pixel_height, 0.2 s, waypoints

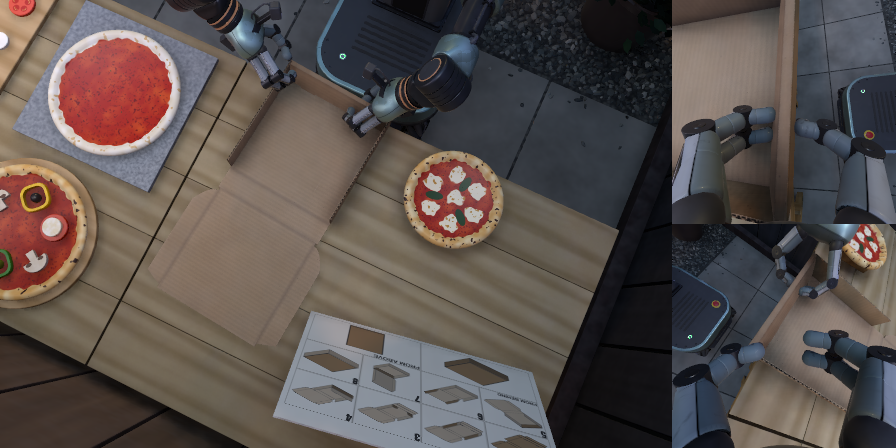R -87 1002 451, 61 75 -26, 5 -36 -93, 37, tips 0 -28 129, 12 26 130, -12 26 130. L 36 1078 400, -58 81 11, 49 24 84, 18, tips 0 18 129, 12 -16 131, -12 -18 130. Base. Camera 1086, 0 99 16, 100 0 0

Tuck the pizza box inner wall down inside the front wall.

R294069082506511495501t500500500i500500500m500500500 L355109008500500500485t500486493i500515492m500512494 B500500500
